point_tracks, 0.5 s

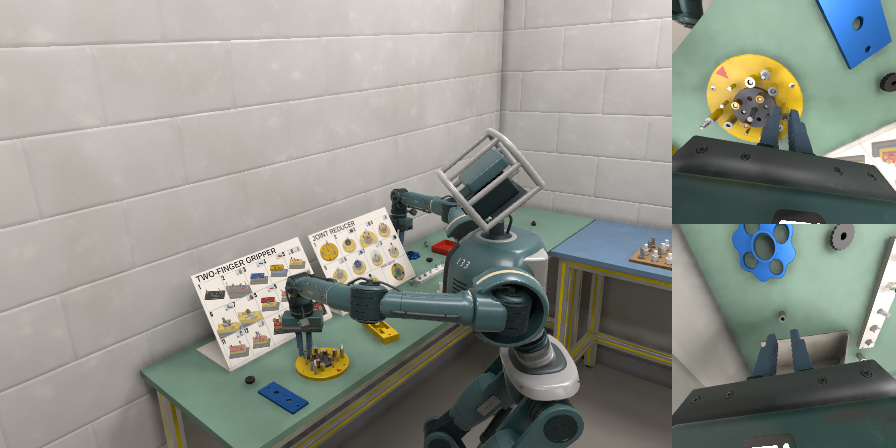R 258 88 2179, -2 98 21, 77 15 -62, 19. L -88 365 1493, 6 95 30, -99 3 10, 13. Base. Camera 861, -6 -95 -31
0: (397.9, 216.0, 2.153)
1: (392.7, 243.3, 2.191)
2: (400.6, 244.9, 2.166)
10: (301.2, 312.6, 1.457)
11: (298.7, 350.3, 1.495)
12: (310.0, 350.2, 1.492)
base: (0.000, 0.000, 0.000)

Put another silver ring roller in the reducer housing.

0: (398.2, 227.0, 2.169)
1: (393.1, 253.7, 2.208)
2: (400.4, 255.7, 2.181)
10: (301.8, 316.4, 1.462)
11: (301.5, 353.8, 1.499)
12: (308.4, 353.8, 1.497)
